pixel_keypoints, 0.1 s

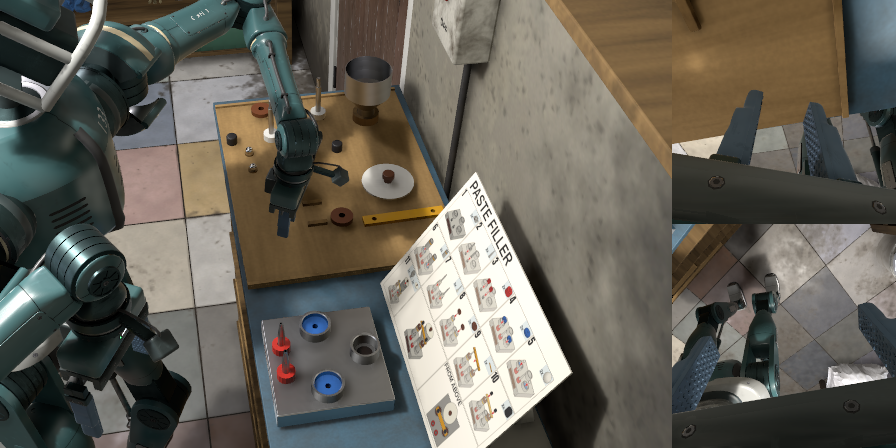R -253 185 988, -3 71 71, -30 67 -68, 110. L -92 -2 1587, -13 68 72, -25 68 -69, 34. Base. Camera 1227, 3 -71 -71

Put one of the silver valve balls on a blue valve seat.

R265640500307673500255806500 L450398525439481524447452523
